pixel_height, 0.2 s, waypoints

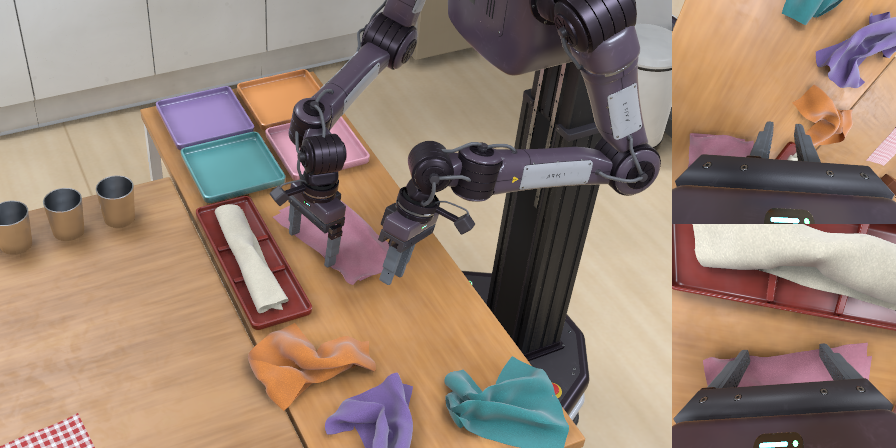R -12 1321 1414, -8 99 -6, -63 -1 78, 100. L 128 1216 1234, -24 95 -20, -55 -31 -78, 30. Base. Camera 1339, 2 67 74, 100 -3 0

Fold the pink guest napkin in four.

R311244016500500500500 L392271123 B500500500
